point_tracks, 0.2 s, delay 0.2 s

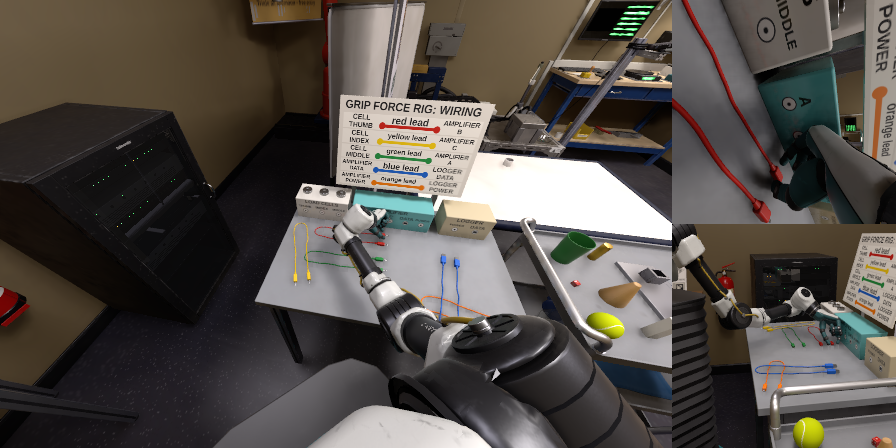R 177 33 863, 57 62 55, 11 -72 69, 12, tips 13 27 124, 15 65 125, 6 43 75, -10 40 66, -22 40 60. Base. Camera 650, 1 -70 -71
0: (365.6, 211.5, 0.797)
1: (381.0, 234.7, 0.852)
2: (380.8, 228.4, 0.874)
3: (0.013, 0.027, 0.124)
4: (0.015, 0.065, 0.125)
5: (0.006, 0.043, 0.075)
6: (-0.010, 0.040, 0.066)
7: (-0.022, 0.040, 0.060)
base: (0.000, 0.000, 0.000)

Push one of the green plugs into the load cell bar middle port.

0: (363.3, 204.3, 0.779)
1: (379.2, 228.8, 0.833)
2: (379.0, 222.4, 0.856)
3: (0.016, 0.027, 0.124)
4: (0.015, 0.067, 0.126)
6: (-0.010, 0.040, 0.067)
